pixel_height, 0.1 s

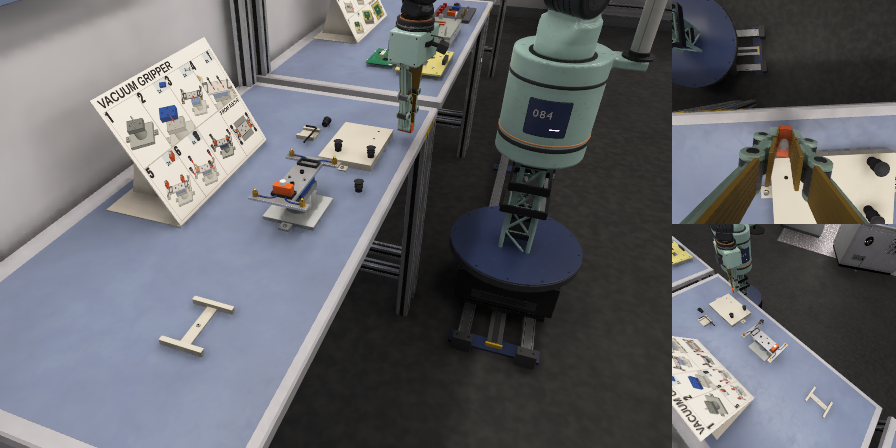R 187 617 1310, -1 100 -1, -51 -1 -86, 17. Base. Camera 682, 0 59 81, 100 0 0

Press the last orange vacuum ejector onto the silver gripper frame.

R402119070500499500483 B500500500
